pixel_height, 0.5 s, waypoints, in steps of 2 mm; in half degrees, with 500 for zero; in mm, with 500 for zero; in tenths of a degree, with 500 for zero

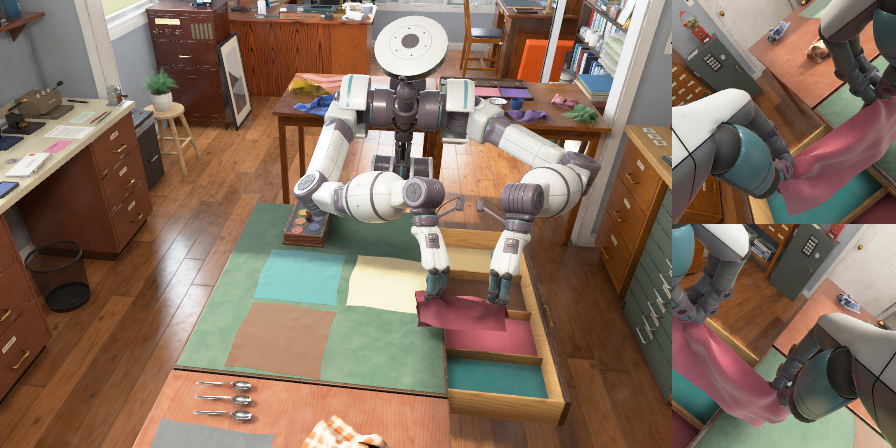R 248 889 1045, 0 100 -1, 4 -1 -100, 0, tips 20 57 150, 31 68 154, 6 69 153. L 407 887 1024, -1 100 -1, 31 2 95, 0, tips 22 -58 149, 29 -69 154, 6 -66 152. Base. Camera 1849, 0 55 84, 100 0 0

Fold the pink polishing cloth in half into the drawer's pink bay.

R460286479500500500500t506528486i498478489m501490495 L523291480500500500500t504475487i501523490m501508497 B500500500
